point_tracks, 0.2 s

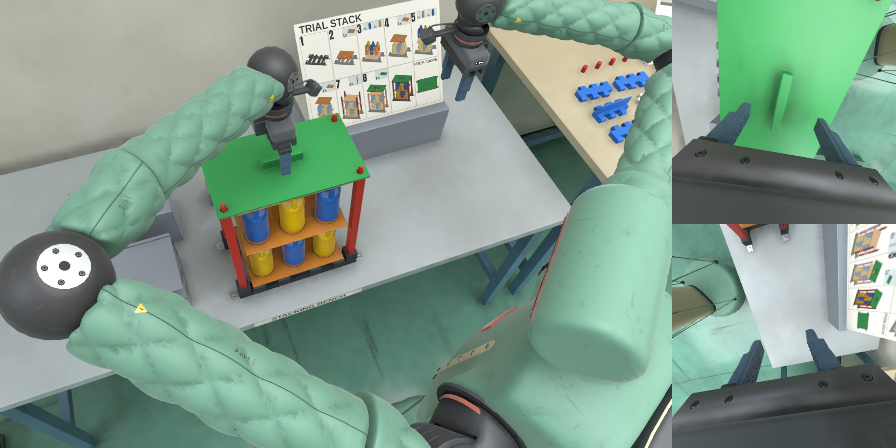R 257 -306 1143, -4 53 85, -35 -80 48, 60. L -119 -149 1072, -5 53 85, 36 80 -48, 90. Base. Camera 1997, 4 -53 -85
0: (466.6, 38.0, 1.042)
1: (461.0, 95.9, 1.124)
2: (444.3, 71.5, 1.162)
10: (274.1, 108.7, 0.970)
11: (285.4, 170.4, 1.046)
12: (269.3, 131.1, 1.098)
base: (0.000, 0.000, 0.000)

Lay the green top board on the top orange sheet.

0: (466.6, 38.2, 1.040)
1: (461.0, 96.1, 1.123)
2: (444.3, 71.6, 1.161)
10: (256.0, 110.2, 0.922)
11: (269.4, 174.8, 0.998)
12: (253.3, 133.4, 1.050)
